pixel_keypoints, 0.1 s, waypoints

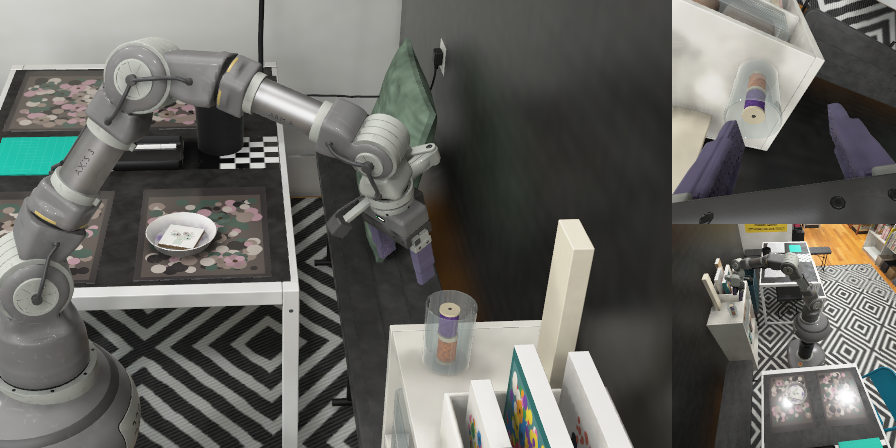R 103 54 1561, 20 71 68, -64 -43 64, 75. Camera 1257, 3 -84 -54

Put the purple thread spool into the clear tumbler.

R545465499586578496534526503
